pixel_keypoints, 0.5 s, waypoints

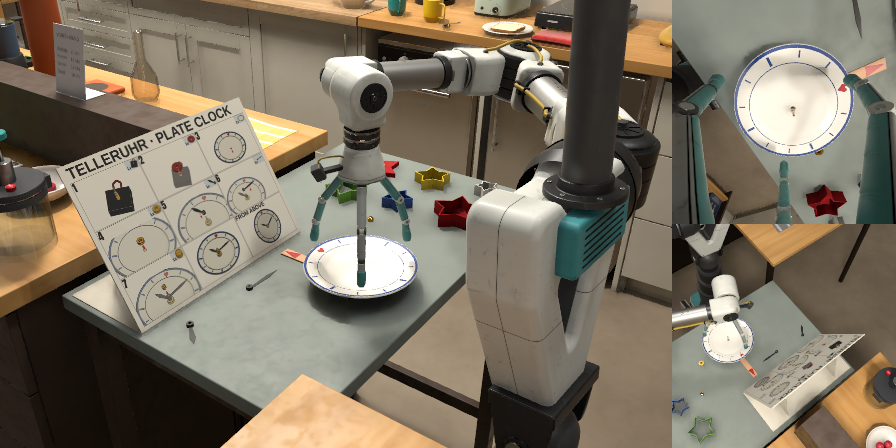R 44 46 1231, 1 87 49, 2 -49 87, 175, tips 0 -96 200, 84 48 200, -84 48 199. Camera 728, -1 -87 -49

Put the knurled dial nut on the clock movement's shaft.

R532436521538561534526493508t500519500i482490500m518489500
